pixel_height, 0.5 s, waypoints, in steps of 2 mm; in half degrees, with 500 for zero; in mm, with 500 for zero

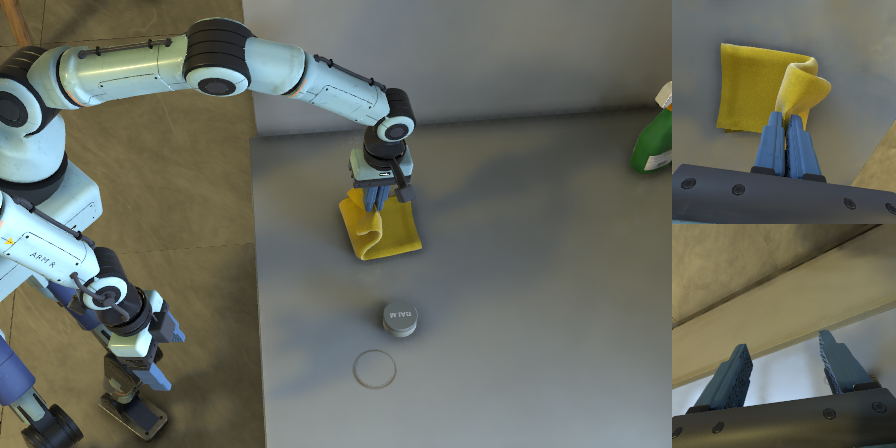R -261 1330 660, 26 97 -5, 17 0 99, 70. L 54 1395 993, -10 99 -2, -98 -10 -19, 8. Camera 2090, -1 83 56, 100 1 0

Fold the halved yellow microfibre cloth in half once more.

R165358380 L378203342499499505497
